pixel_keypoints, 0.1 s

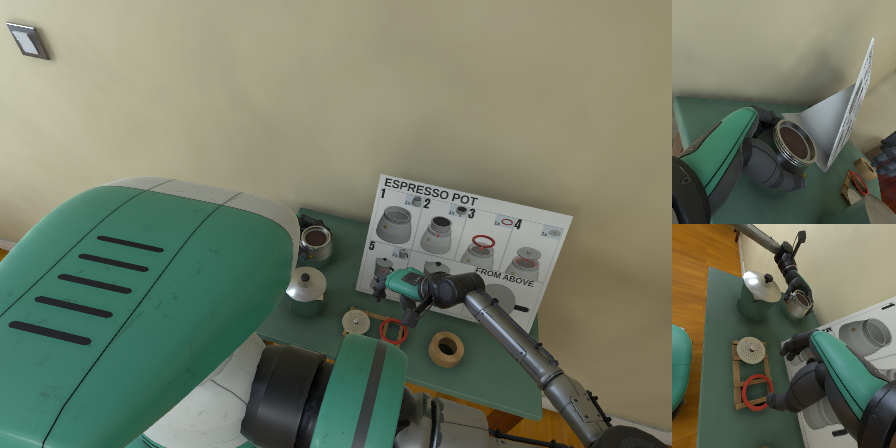R 124 184 902, -8 67 74, -62 -61 48, 61, tips 15 9 125, 23 85 126, 7 85 125, -10 40 66, -22 39 59. L -51 52 1079, 76 63 -18, -61 58 -55, 78, tips 16 1 125, 21 -90 126, 4 -95 125, -13 -97 121, -28 -93 108. Base. Camera 876, 4 -68 -74

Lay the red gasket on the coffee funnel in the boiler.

R568585505574650506542612503t500495500i500504500m500505500r500500500l500500500 L446485500470542504489514497t499475500i500510501m500507500r501504501l500501500
